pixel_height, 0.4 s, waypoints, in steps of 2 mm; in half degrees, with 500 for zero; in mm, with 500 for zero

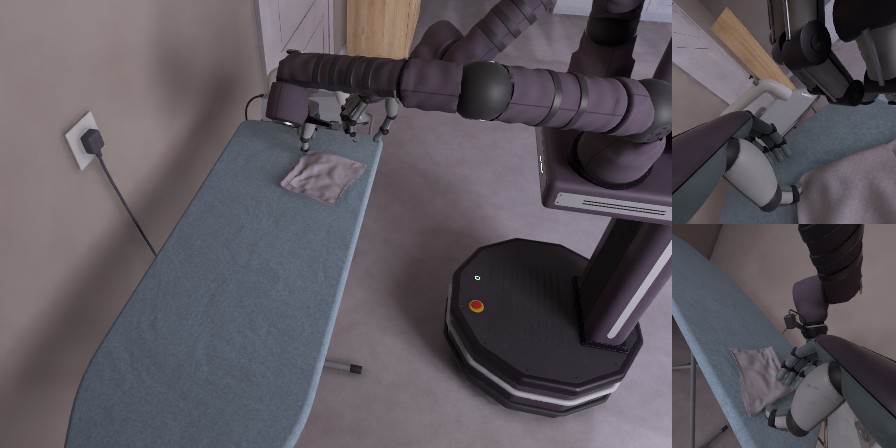R 62 657 933, -27 96 -8, -93 -28 -24, 36, tips 15 16 139, 21 67 140, 4 68 140, -13 68 136, -28 71 121. L -72 722 1001, -4 98 22, -18 21 -96, 36, tips 15 -17 140, 20 -67 141, 4 -68 141, -13 -68 136, -27 -71 120. Camera 1622, -1 71 71, 100 1 0

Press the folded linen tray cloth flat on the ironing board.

R355150478493494522499t500500500i500500500m500500500l500500500 L308142448501500499498t501498499i500500500m500500500r500500500l500500500
